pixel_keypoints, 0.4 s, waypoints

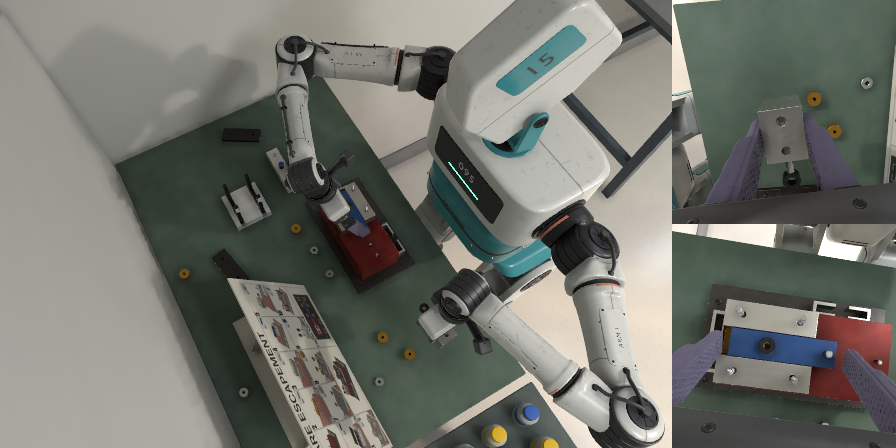R 32 -36 1319, 36 22 91, 48 79 -38, 128. L 217 221 1150, 1 42 91, -84 49 -22, 40. Base. Camera 2118, -1 -42 -91

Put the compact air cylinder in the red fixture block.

R481426455487417460512495456 L604610506591639509599631501 B500500500
